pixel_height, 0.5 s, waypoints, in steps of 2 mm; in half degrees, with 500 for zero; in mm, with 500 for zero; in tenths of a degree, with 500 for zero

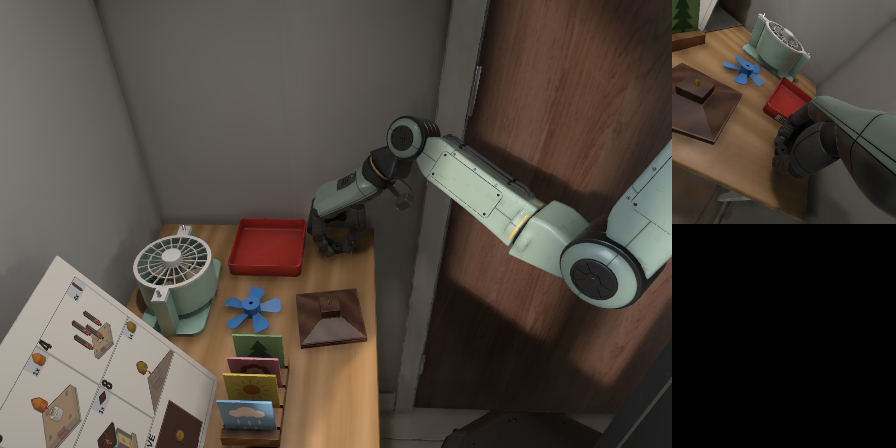R 2 653 698, 0 100 0, -100 0 9, 14, tips 19 40 149, 31 73 150, 8 73 149, -14 50 72. Base. Camera 1426, 0 65 76, 100 0 0

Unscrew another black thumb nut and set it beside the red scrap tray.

R337245385500500500486t501505499i499496499m500499500r500500500 B500500500
